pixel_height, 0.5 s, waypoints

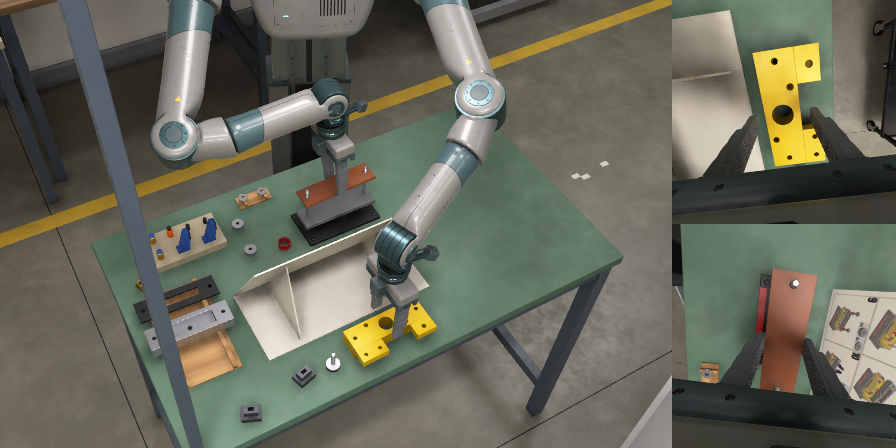R 26 1374 1280, 7 100 -2, 48 -5 -88, 55. L 140 1444 942, 0 100 0, 50 0 -87, 76. Base. Camera 1506, 1 77 64, 100 -2 0

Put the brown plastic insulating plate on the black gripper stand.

R335184125501500502490 L386316062 B500500500
